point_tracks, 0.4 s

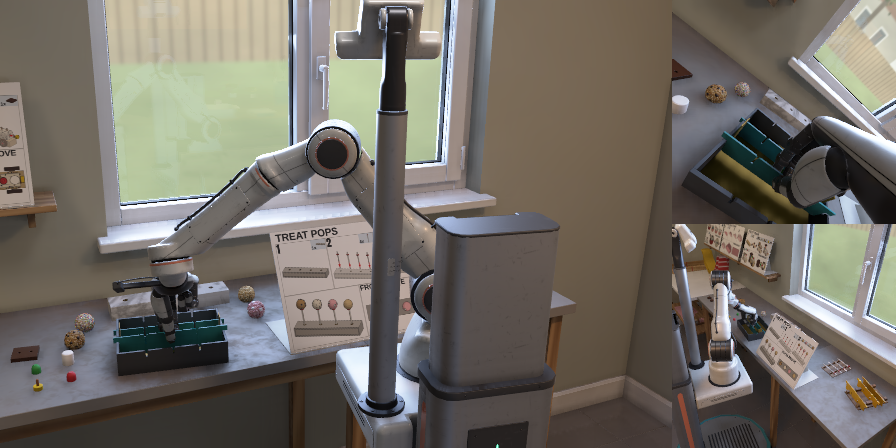R -392 257 1702, 3 91 41, -28 -39 88, 0, tips 22 56 176, 34 75 178, 9 75 178, -15 61 79, -31 60 72. Base. Camera 832, 2 -95 -30
0: (162.9, 287.1, 1.653)
1: (169.6, 333.6, 1.693)
2: (168.9, 329.2, 1.711)
3: (0.022, 0.056, 0.176)
4: (0.034, 0.075, 0.178)
5: (0.009, 0.075, 0.178)
6: (-0.015, 0.061, 0.079)
7: (-0.031, 0.060, 0.072)
base: (0.000, 0.000, 0.000)

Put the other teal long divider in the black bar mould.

0: (163.0, 289.2, 1.654)
1: (169.7, 335.7, 1.695)
2: (169.0, 331.2, 1.713)
3: (0.025, 0.073, 0.170)
4: (0.032, 0.066, 0.175)
5: (0.008, 0.066, 0.174)
6: (-0.015, 0.062, 0.079)
